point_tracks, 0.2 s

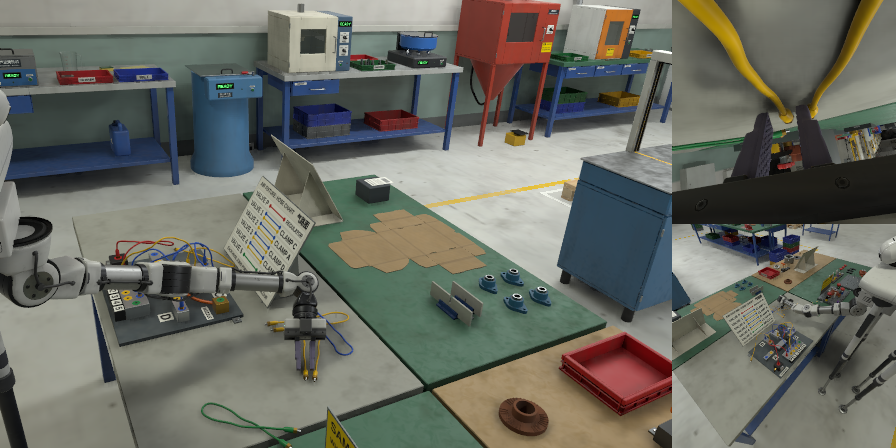R -81 371 1519, 3 89 -45, 100 2 9, 23. Base. Camera 1003, 5 -90 -43
0: (304.1, 320.1, 1.573)
1: (295.9, 364.4, 1.517)
2: (312.5, 364.3, 1.521)
base: (0.000, 0.000, 0.000)

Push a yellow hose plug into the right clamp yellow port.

0: (304.3, 321.3, 1.567)
1: (296.1, 365.8, 1.512)
2: (312.7, 365.7, 1.516)
